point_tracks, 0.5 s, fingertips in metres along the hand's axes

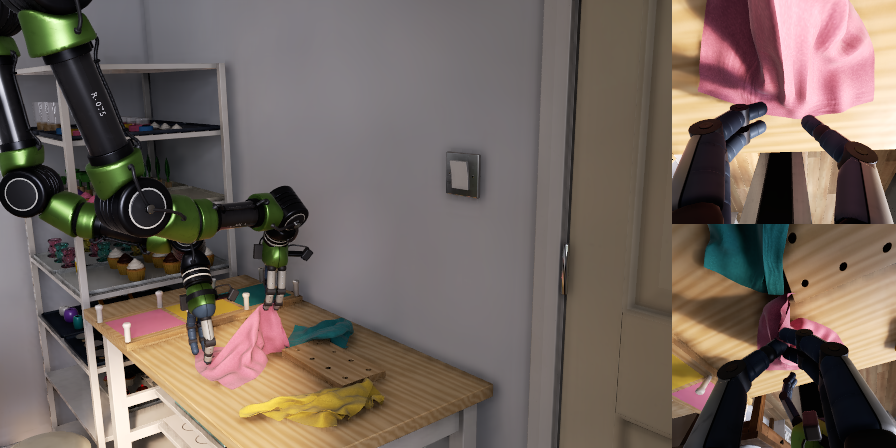R -145 175 1481, -8 98 17, 32 19 -93, 0, tips 0 -5 146, 12 4 147, -12 4 147. L -281 271 1414, 1 97 25, 46 21 -86, 38, tips 0 28 146, 12 -27 147, -12 -27 147. Base. Camera 1383, -3 -98 -21
0: (273.6, 249.2, 1.460)
1: (269.0, 300.3, 1.490)
2: (271.1, 303.0, 1.472)
3 thumb: (0.000, -0.005, 0.146)
4 index: (0.012, 0.004, 0.147)
5 middle: (-0.012, 0.004, 0.147)
10: (199.4, 297.2, 1.385)
11: (206.8, 355.6, 1.389)
12: (199.1, 345.2, 1.439)
13 thumb: (0.000, 0.028, 0.146)
14 index: (0.012, -0.027, 0.147)
15 middle: (-0.012, -0.027, 0.147)
base: (0.000, 0.000, 0.000)

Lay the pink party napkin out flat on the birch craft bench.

0: (273.7, 249.2, 1.460)
1: (269.1, 300.4, 1.490)
2: (271.2, 303.1, 1.472)
3 thumb: (0.000, 0.029, 0.122)
4 index: (0.012, -0.023, 0.131)
5 middle: (-0.012, -0.022, 0.131)
10: (202.1, 302.6, 1.390)
11: (209.3, 360.9, 1.394)
12: (201.7, 350.5, 1.444)
13 thumb: (0.000, 0.029, 0.146)
